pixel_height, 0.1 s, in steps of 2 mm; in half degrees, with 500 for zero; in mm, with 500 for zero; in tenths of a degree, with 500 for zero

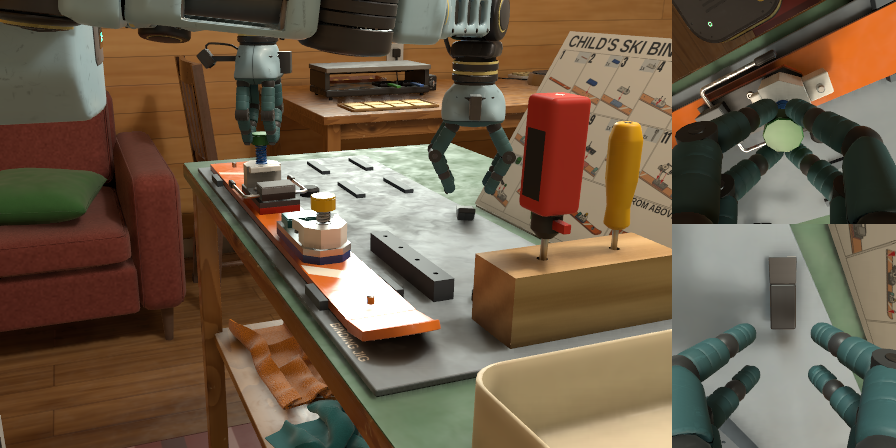R 183 246 974, 0 100 0, 99 0 -12, 38, tips 19 -27 131, 19 27 131, -19 27 131, -19 -27 131. L -114 203 1097, 0 100 0, 11 0 99, 5, tips 19 8 131, 19 -12 131, -19 -8 131, -19 9 131. Base. Camera 1140, 0 30 95, 100 0 0

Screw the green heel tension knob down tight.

R468179448i500500500m500500500r500501500 L260133469500578500495t500473483i500539471m500538470r500462470 B500500500
